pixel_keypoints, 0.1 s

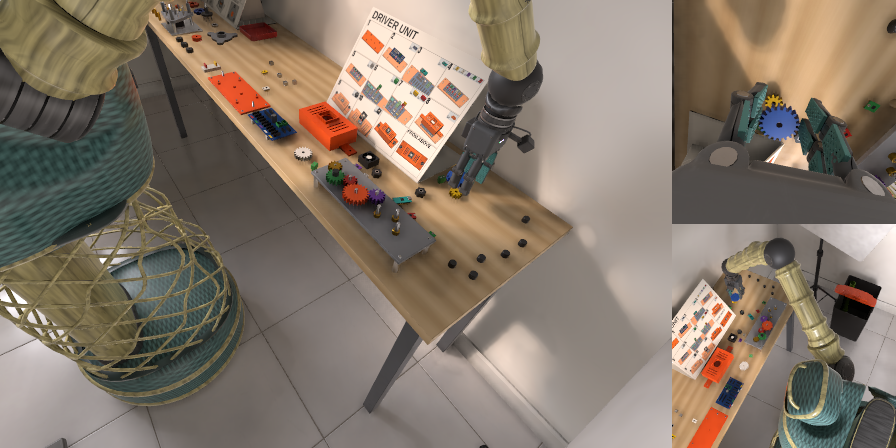R 304 -105 775, -6 65 76, -74 48 -48, 53. Base. Camera 568, 7 -65 -75

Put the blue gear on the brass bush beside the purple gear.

R637364457624424461608442463 B500500500
